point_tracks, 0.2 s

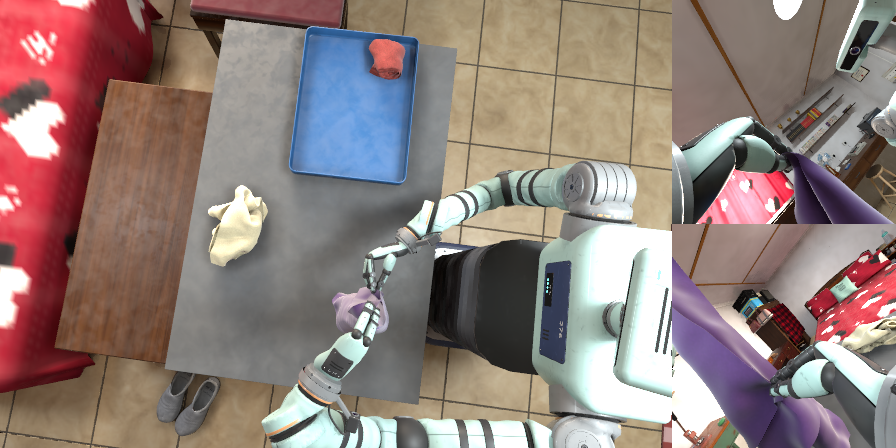R 86 141 985, -20 97 -11, -98 -20 3, 0, tips 12 34 106, 19 43 106, 3 41 106. L 56 134 691, 44 -62 65, -30 57 76, 0, tips 10 -39 104, 18 -37 104, 3 -39 106. Base. Camera 2034, 0 -12 -99
0: (384.6, 233.8, 0.999)
1: (378.8, 288.4, 0.985)
2: (369.8, 286.5, 0.986)
3: (0.012, 0.034, 0.106)
4: (0.019, 0.043, 0.106)
5: (0.003, 0.041, 0.106)
10: (337.3, 376.4, 0.613)
11: (369.3, 313.1, 0.699)
12: (374.1, 307.5, 0.683)
13: (0.010, -0.039, 0.104)
14: (0.018, -0.037, 0.104)
15: (0.003, -0.039, 0.106)
base: (0.000, 0.000, 0.000)

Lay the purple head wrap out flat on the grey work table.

0: (384.4, 230.6, 0.996)
1: (378.8, 285.3, 0.985)
2: (369.8, 283.5, 0.985)
3: (0.014, 0.053, 0.099)
4: (0.016, 0.031, 0.101)
5: (0.004, 0.034, 0.103)
10: (339.4, 379.1, 0.613)
11: (368.7, 314.7, 0.699)
12: (373.3, 308.9, 0.684)
13: (0.017, -0.068, 0.089)
14: (0.014, -0.019, 0.093)
15: (0.004, -0.028, 0.099)
